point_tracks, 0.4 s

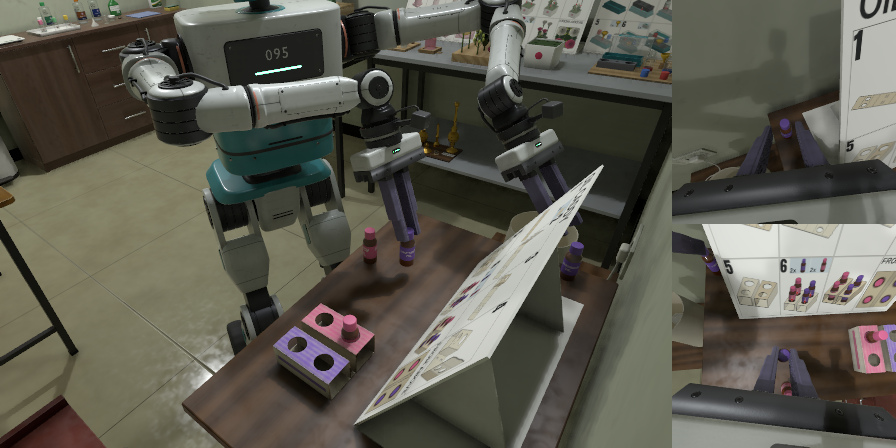R 131 13 802, 29 91 29, -77 40 -50, 19. L 415 1 792, 46 89 0, -77 40 -51, 42. Camera 582, -5 -82 -58
0: (390.3, 167.8, 0.767)
1: (414.0, 225.9, 0.812)
2: (399.1, 234.7, 0.792)
10: (534.2, 164.4, 0.793)
11: (556.2, 230.4, 0.776)
12: (573.5, 216.7, 0.808)

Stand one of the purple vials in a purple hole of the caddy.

0: (384.1, 133.9, 0.706)
1: (405.7, 201.4, 0.745)
2: (396.4, 206.0, 0.734)
10: (534.2, 164.3, 0.793)
11: (556.2, 230.3, 0.777)
12: (573.5, 216.6, 0.808)
